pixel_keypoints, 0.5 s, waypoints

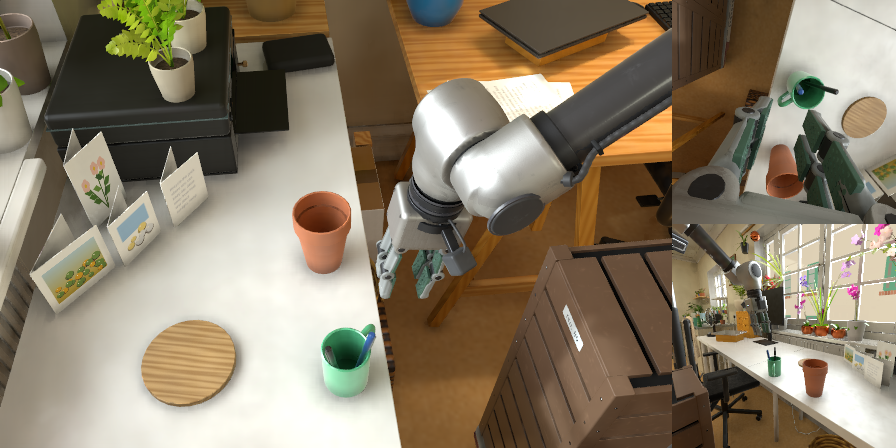R 87 65 767, -14 63 77, -99 -2 -17, 37. Camera 871, -1 -66 -75

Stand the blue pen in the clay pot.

R561554568561629561518628559
